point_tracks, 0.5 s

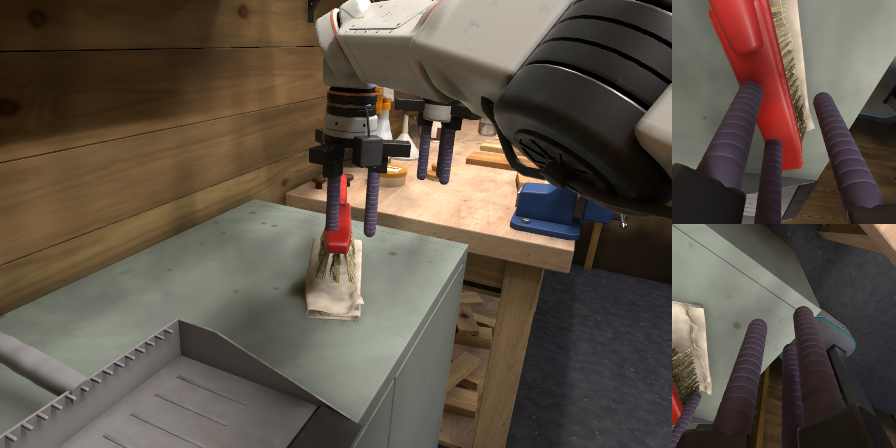R 170 -85 856, -4 93 36, 54 -28 79, 30. L 12 5 696, -5 93 36, 100 5 0, 52. Camera 340, 5 -93 -36
0: (443.2, 101.4, 0.813)
1: (428.8, 176.3, 0.836)
2: (440.3, 170.3, 0.876)
10: (348.6, 140.6, 0.653)
11: (369.7, 227.9, 0.696)
12: (317.5, 225.2, 0.696)

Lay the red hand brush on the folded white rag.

0: (443.2, 101.3, 0.812)
1: (428.9, 176.3, 0.836)
2: (440.3, 170.2, 0.876)
10: (349.0, 147.2, 0.656)
11: (365.5, 233.5, 0.699)
12: (322.4, 231.2, 0.699)
